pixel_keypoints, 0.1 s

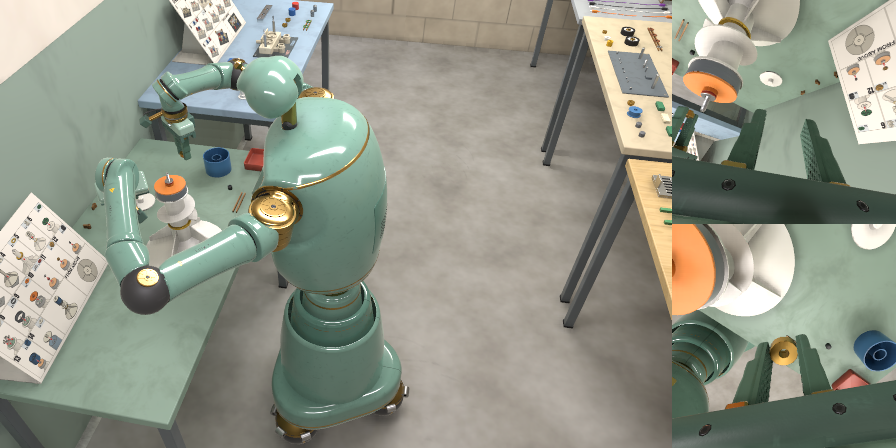R -444 -209 1653, 0 73 69, -64 -53 56, 25. L -525 -68 1409, -27 16 95, -91 29 -31, 36. Base. Camera 1992, 0 -73 -69

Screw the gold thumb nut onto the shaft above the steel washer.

R338339486347395491344390482 L286442500 B500500500
